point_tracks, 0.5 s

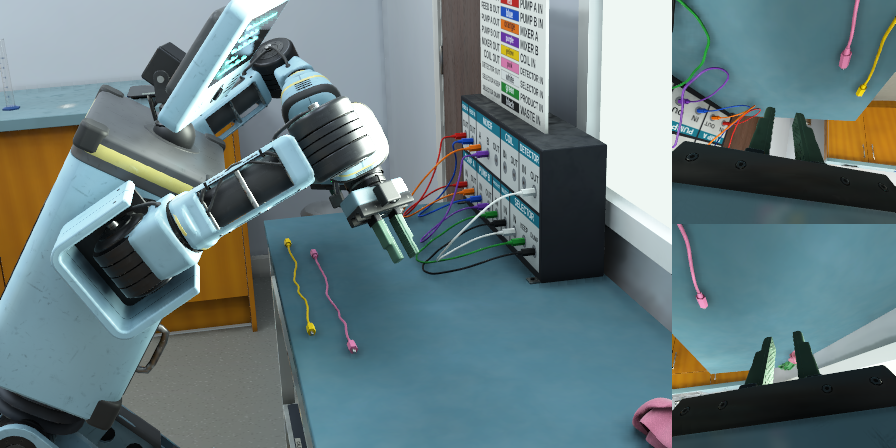R 112 46 1592, 45 86 -25, 79 -25 57, 24. L 25 -47 1908, 21 51 84, -96 -4 26, 24. Base. Camera 1540, -6 -95 -32
0: (369.5, 189.5, 1.622)
1: (392.8, 254.6, 1.580)
2: (412.5, 247.6, 1.605)
10: (335.1, 165.8, 1.807)
11: (337.0, 199.2, 1.913)
12: (358.4, 199.8, 1.902)
base: (0.000, 0.000, 0.000)

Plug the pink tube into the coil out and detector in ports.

0: (343.0, 219.3, 1.596)
1: (347.2, 288.9, 1.548)
2: (373.0, 284.5, 1.559)
10: (319.0, 183.9, 1.809)
11: (308.7, 217.9, 1.911)
12: (330.7, 216.5, 1.913)
